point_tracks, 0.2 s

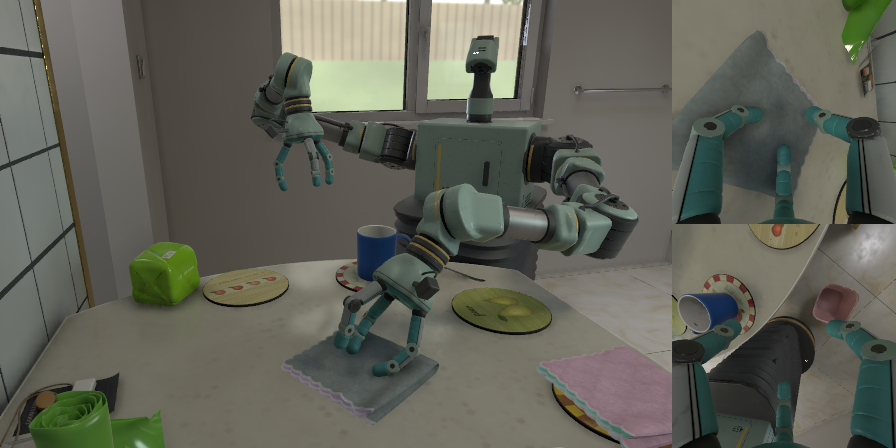R -59 -96 1048, 15 98 10, -29 -5 96, 105, tips 0 -61 147, 53 30 146, -52 30 147. L 33 175 648, -59 80 -12, -62 -55 -56, 55, tips 0 36 147, 31 -18 146, -31 -18 147. Camera 393, -1 -95 -30
0: (300.5, 126.5, 1.037)
1: (315.6, 179.2, 0.988)
2: (302.6, 181.2, 1.108)
3: (0.000, -0.061, 0.147)
4: (0.053, 0.030, 0.146)
5: (-0.052, 0.030, 0.147)
10: (408.1, 279.0, 0.662)
11: (341.9, 338.1, 0.627)
12: (374.4, 359.7, 0.669)
13: (0.000, 0.036, 0.147)
14: (0.031, -0.018, 0.146)
15: (-0.031, -0.018, 0.147)

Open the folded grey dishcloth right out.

0: (300.5, 126.6, 1.036)
1: (315.6, 179.3, 0.988)
2: (302.6, 181.2, 1.108)
5: (-0.053, 0.031, 0.147)
10: (404.0, 279.7, 0.669)
11: (345.6, 344.2, 0.618)
12: (376.4, 363.3, 0.671)
14: (0.034, -0.023, 0.147)
15: (-0.031, -0.021, 0.148)
